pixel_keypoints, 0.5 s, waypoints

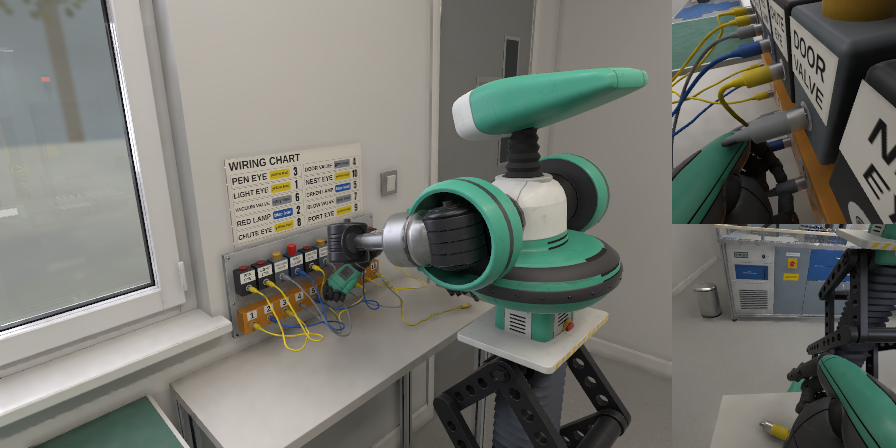R 427 224 1383, 54 75 39, 34 23 -91, 71, tips 15 -12 123, 15 104 124, 6 44 74, -10 40 66, -21 39 60. L -14 234 1331, -21 75 63, 69 -34 64, 2, tips 17 -33 107, 19 -57 109, 6 -45 64, -10 -43 57, -22 -42 51. Base. Camera 666, -5 -96 -27

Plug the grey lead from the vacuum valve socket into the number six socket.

R611561500618591503636608496t500500500i500502499m500500500r500500500l500500500 L503570500498604502491611497t500504500i498490498m500502509r500501506l501503508 B500500500
